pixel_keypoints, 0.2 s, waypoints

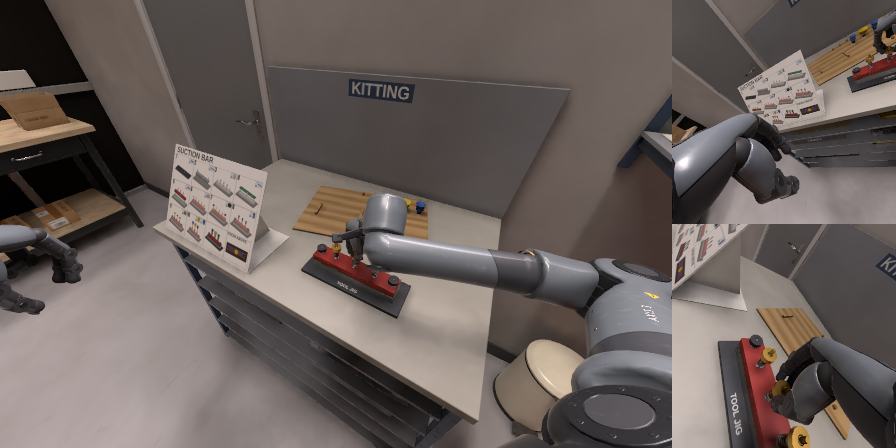R 50 78 633, -1 79 61, -20 -60 77, 19, tips 16 29 123, 25 64 124, 6 64 124, -14 42 56. L -404 91 340, 0 78 62, 0 62 -78, 32, tips 17 -22 124, 26 -71 124, 6 -71 124, -13 -40 67. Base. Head -17 38. Camera 1412, 0 -78 -62

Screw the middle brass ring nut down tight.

R520487500517547510518537492t501504499i500499499m500498500r500500500 L139495501197617506230575496t500500500i500500500m500500500r500500499 B500500500
